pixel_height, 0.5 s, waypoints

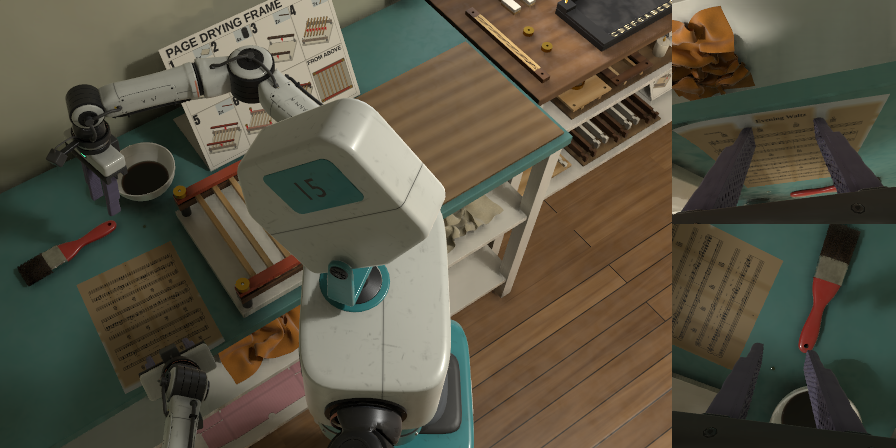R -491 1288 902, -11 99 -10, -73 -1 68, 46. L -353 1420 624, -33 76 56, -87 0 -50, 66. Base. Camera 1438, -1 84 55, 100 2 0

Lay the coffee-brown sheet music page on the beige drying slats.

R155182196505484494500 L172359016499500499500 B500500500
